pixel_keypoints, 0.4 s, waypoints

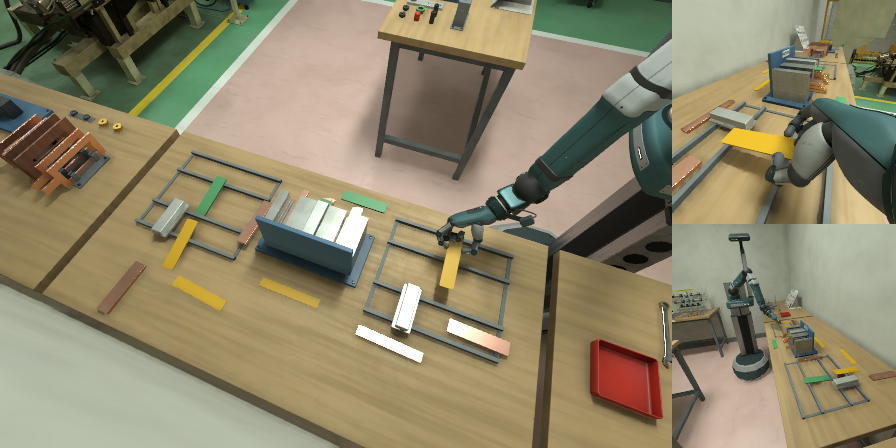R 305 72 843, -23 91 36, -94 -30 15, 18, tips 17 23 107, 17 69 108, 6 44 67. Base. Camera 842, -1 -50 -87

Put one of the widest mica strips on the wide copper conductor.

R626459450612526458603523455t500503499i501495498m500501498 B500500500
